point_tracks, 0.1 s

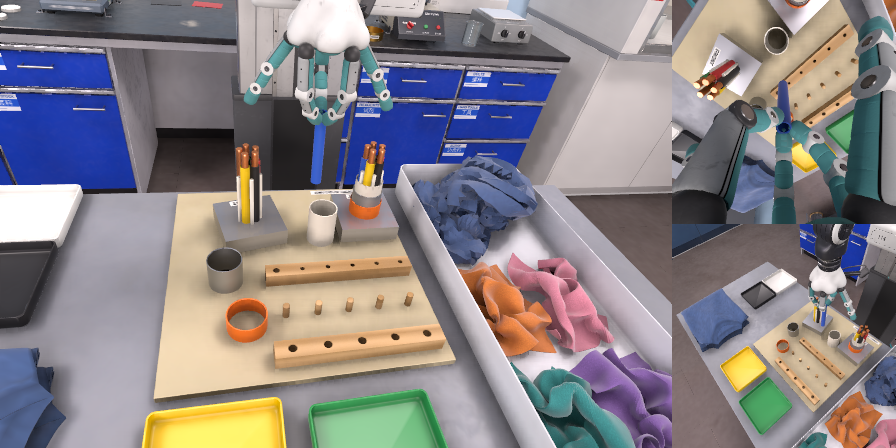R -20 -154 586, -9 77 63, 10 64 -77, 10, tips 0 -14 146, 96 -31 142, 8 10 147, -7 10 147, -96 -31 142. Camera 548, 11 -77 -63
0: (327.9, 15.5, 0.511)
1: (319.8, 105.4, 0.598)
2: (321.3, 115.0, 0.575)
3: (0.000, -0.014, 0.146)
4: (0.096, -0.031, 0.142)
5: (0.008, 0.010, 0.147)
6: (-0.007, 0.010, 0.147)
7: (-0.096, -0.031, 0.142)

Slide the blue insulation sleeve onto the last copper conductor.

0: (303.9, -4.4, 0.511)
1: (299.9, 89.7, 0.594)
2: (300.0, 95.6, 0.579)
3: (0.000, -0.004, 0.140)
5: (0.003, 0.002, 0.142)
6: (-0.002, 0.003, 0.142)
7: (-0.096, -0.031, 0.143)
